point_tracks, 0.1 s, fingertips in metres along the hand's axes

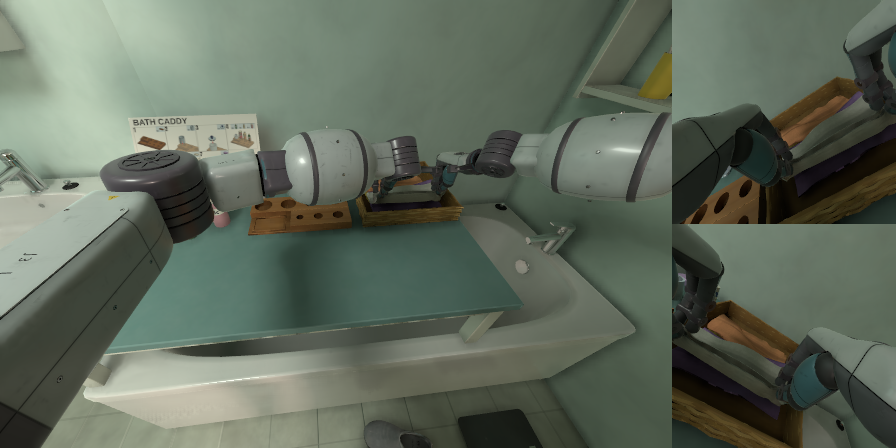R 338 -122 794, -2 58 81, -10 -81 58, 0, tips 20 46 153, 30 64 155, 6 63 154. L 147 -109 778, -2 58 82, 10 81 -57, 0, tips 22 -46 153, 30 -67 155, 6 -65 155. Base. Head -6 41. Camera 529, 0 -75 -66
0: (452.4, 156.9, 0.696)
1: (438.1, 188.3, 0.788)
2: (436.0, 183.9, 0.799)
3 thumb: (0.020, 0.046, 0.153)
4 index: (0.030, 0.064, 0.155)
5 middle: (0.006, 0.063, 0.154)
10: (387.5, 160.0, 0.680)
11: (380.8, 191.6, 0.772)
12: (379.5, 187.1, 0.784)
13 thumb: (0.022, -0.046, 0.153)
14 index: (0.030, -0.067, 0.155)
15 middle: (0.006, -0.065, 0.155)
base: (0.000, 0.000, 0.000)
head: (-0.099, 0.722)

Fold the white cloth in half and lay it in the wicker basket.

0: (451.0, 161.4, 0.704)
1: (437.2, 192.4, 0.794)
2: (435.2, 188.1, 0.806)
3 thumb: (0.026, 0.081, 0.138)
4 index: (0.028, 0.041, 0.143)
5 middle: (0.007, 0.053, 0.148)
10: (386.8, 165.0, 0.689)
11: (380.4, 196.0, 0.780)
12: (379.1, 191.6, 0.791)
13 thumb: (0.026, -0.081, 0.138)
14 index: (0.028, -0.043, 0.144)
15 middle: (0.007, -0.054, 0.148)
